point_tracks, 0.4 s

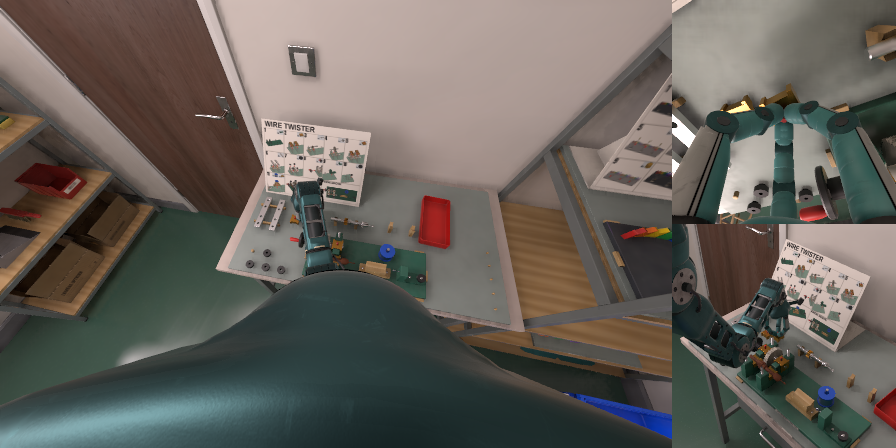R -110 -31 883, 0 50 86, 42 78 -46, 2, tips 0 -9 152, 8 5 151, -8 4 151. Base. Camera 816, 0 -50 -87
0: (303.2, 196.8, 0.779)
1: (306.0, 213.1, 0.888)
2: (308.0, 217.3, 0.878)
3: (0.000, -0.009, 0.152)
4: (0.008, 0.005, 0.151)
5: (-0.008, 0.004, 0.151)
base: (0.000, 0.000, 0.000)

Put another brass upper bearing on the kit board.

0: (304.0, 200.4, 0.797)
1: (306.8, 216.0, 0.905)
2: (308.6, 219.9, 0.896)
3: (0.000, 0.002, 0.145)
4: (-0.006, -0.003, 0.143)
5: (0.005, -0.005, 0.142)
